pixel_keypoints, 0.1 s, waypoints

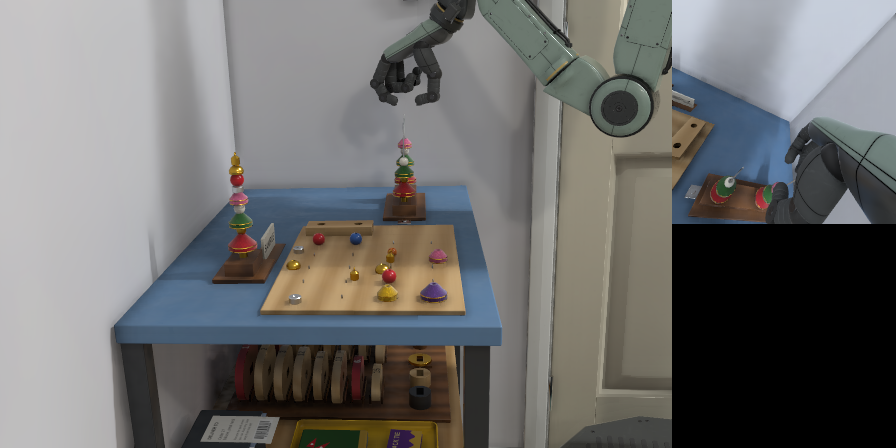R 135 -224 1410, 4 96 29, -90 -10 43, 20, tips 22 29 129, 23 83 131, 8 53 89, -13 49 79. Base. Camera 1155, -4 -96 -29

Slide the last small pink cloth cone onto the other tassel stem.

R575243449586344449566343450t500499501i500500500m500499499r500500499 B499500500
